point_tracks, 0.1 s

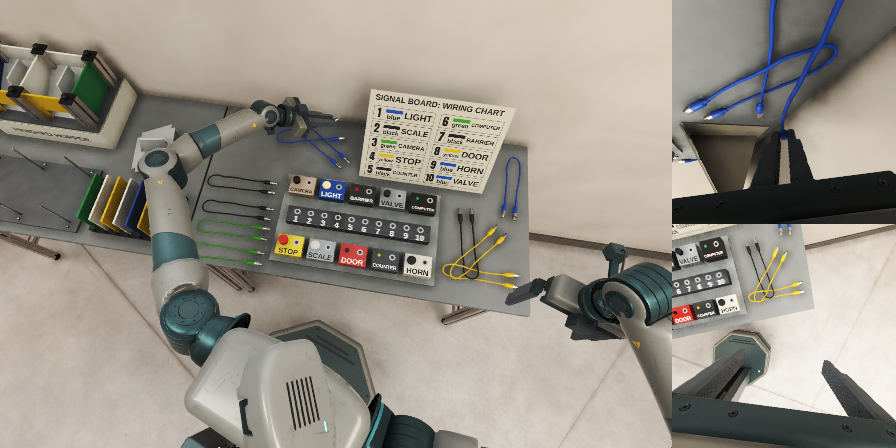R 422 187 760, 0 35 94, 87 46 -17, 128. L -21 -357 1291, 75 -11 66, -40 -86 31, 12. Base. Camera 1157, 0 -35 -94
0: (579.0, 306.7, 0.648)
1: (508.3, 296.9, 0.773)
2: (578.8, 333.9, 0.747)
10: (300.8, 116.7, 1.212)
11: (327.1, 115.8, 1.296)
12: (330.7, 123.1, 1.286)
base: (0.000, 0.000, 0.000)

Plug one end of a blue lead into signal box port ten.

0: (578.1, 306.1, 0.648)
1: (514.1, 299.8, 0.771)
2: (571.2, 329.7, 0.750)
10: (285.6, 108.4, 1.155)
11: (315.3, 111.0, 1.236)
12: (317.2, 116.0, 1.230)
base: (0.000, 0.000, -0.001)
